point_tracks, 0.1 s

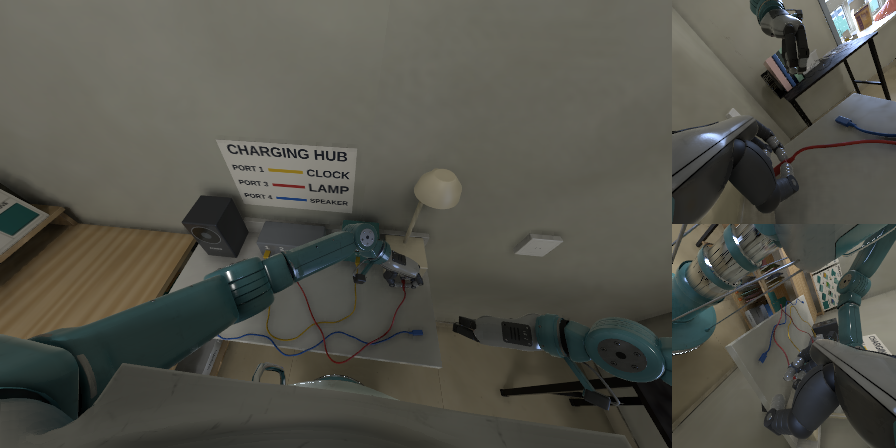R 306 231 505, 4 26 96, -100 -8 6, 14, tips 18 26 107, 17 67 108, 7 44 74. L 192 177 634, 19 72 66, -97 5 23, 0, tips 18 -36 106, 20 -55 108, 7 -45 63. Base. Camera 632, 0 -63 -77
0: (508.2, 337.4, 0.390)
1: (478.4, 326.1, 0.504)
2: (462.8, 324.5, 0.506)
3: (0.018, 0.026, 0.107)
4: (0.017, 0.067, 0.108)
5: (0.007, 0.044, 0.074)
10: (403.2, 259.5, 0.555)
11: (399.3, 285.5, 0.637)
12: (406.6, 285.5, 0.632)
13: (0.018, -0.036, 0.106)
14: (0.020, -0.055, 0.108)
15: (0.007, -0.045, 0.063)
base: (0.000, 0.000, 0.000)

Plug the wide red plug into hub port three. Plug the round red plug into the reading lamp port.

0: (508.3, 337.4, 0.389)
1: (478.5, 326.1, 0.504)
2: (462.8, 324.5, 0.506)
3: (0.018, 0.027, 0.107)
5: (0.007, 0.044, 0.073)
10: (404.1, 257.6, 0.560)
11: (400.0, 283.4, 0.643)
12: (407.4, 283.4, 0.638)
13: (0.020, -0.048, 0.101)
14: (0.022, -0.041, 0.096)
15: (0.007, -0.045, 0.062)
